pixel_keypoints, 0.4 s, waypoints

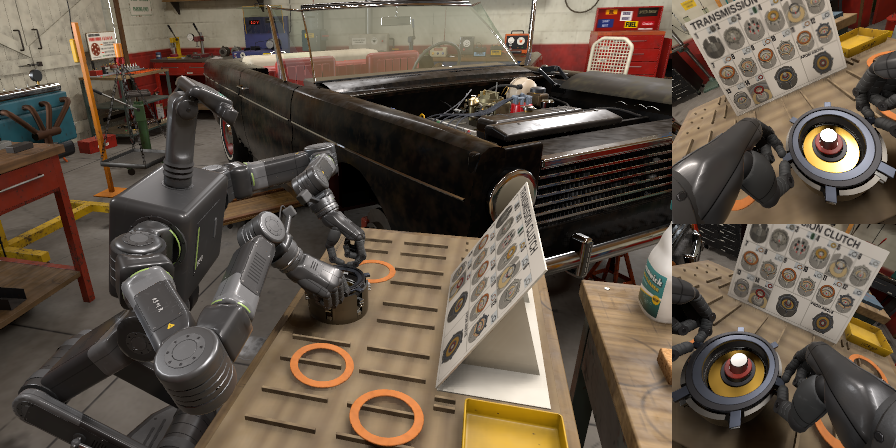R -15 164 1045, 12 75 65, 96 8 -26, 0, tips 17 35 107, 19 55 108, 7 43 72, -10 41 65, -21 39 59. L 24 106 1177, -6 99 11, -97 -8 24, 0, tips 17 -37 106, 19 -56 108, 7 -44 69, -10 -41 62, -21 -40 56. Base. Camera 642, -3 -92 -40

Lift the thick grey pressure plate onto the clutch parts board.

R484543495486601496497603494t500502499i500500499m500500499r500500499l500500500 L511480493504555493512556493t500498499i500502499m500500500r500500500l500500501 B500500500
